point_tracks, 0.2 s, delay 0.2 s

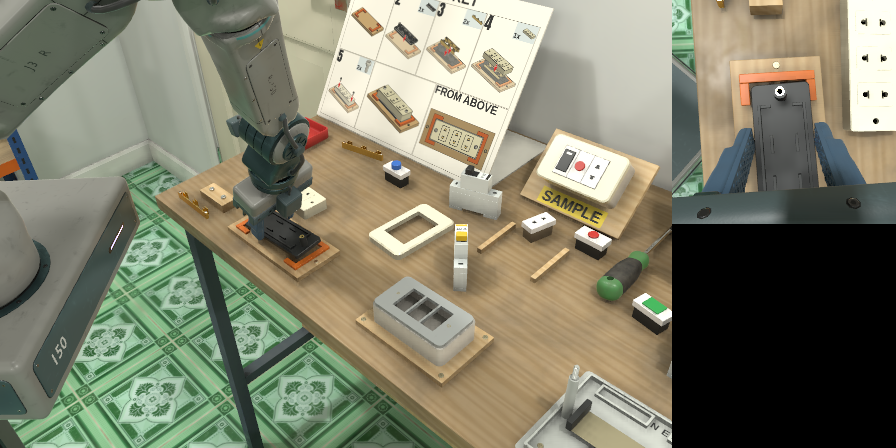R -98 -5 1003, -9 51 86, 73 -56 41, 49. Camera 636, -9 -79 -61
0: (272.5, 175.3, 0.900)
1: (254.4, 232.1, 0.989)
2: (288.6, 207.3, 1.017)

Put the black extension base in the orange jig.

0: (275.1, 179.6, 0.902)
1: (255.7, 231.9, 0.994)
2: (286.6, 209.5, 1.020)
